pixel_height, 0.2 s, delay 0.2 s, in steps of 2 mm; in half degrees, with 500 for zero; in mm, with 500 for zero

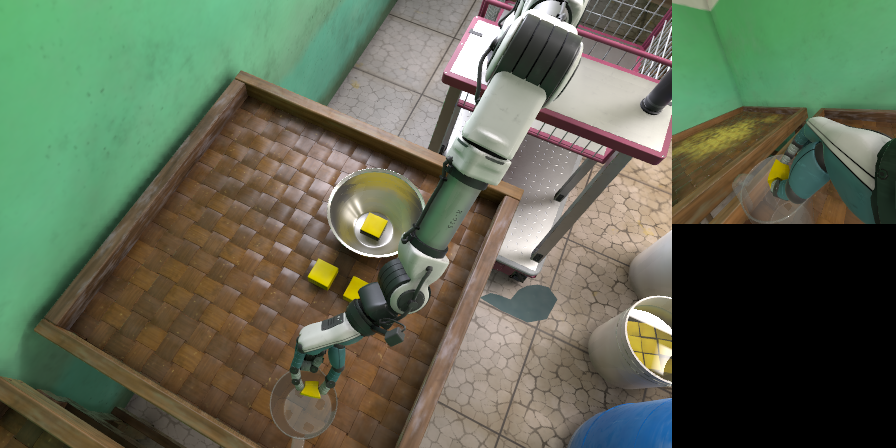R -41 854 96, -19 67 -71, -98 -12 15, 13, tips 15 27 124, 15 67 125, 6 43 72, -10 40 65. Camera 1725, 0 91 43, 100 0 0

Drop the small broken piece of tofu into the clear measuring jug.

R301396427499489501498t500501500i500498499m500500500r500500500
